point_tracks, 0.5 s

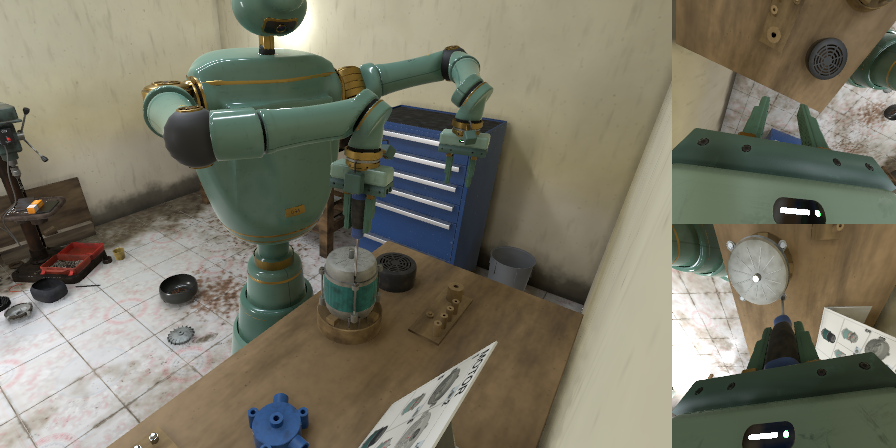R 43 0 777, -5 91 40, 90 22 -38, 29. L 308 -111 996, -1 88 47, -91 -20 36, 40. Base. Camera 676, 1 -88 -47
0: (361.5, 164.1, 0.729)
1: (345.5, 220.5, 0.787)
2: (368.2, 226.0, 0.768)
10: (464.6, 132.3, 0.939)
11: (444.9, 177.4, 1.007)
12: (468.9, 181.2, 0.985)
base: (0.000, 0.000, 0.000)

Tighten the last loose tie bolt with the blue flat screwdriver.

0: (355.6, 164.2, 0.727)
1: (349.4, 226.2, 0.765)
2: (363.6, 220.3, 0.788)
10: (464.5, 132.3, 0.939)
11: (444.9, 177.4, 1.007)
12: (468.9, 181.2, 0.985)
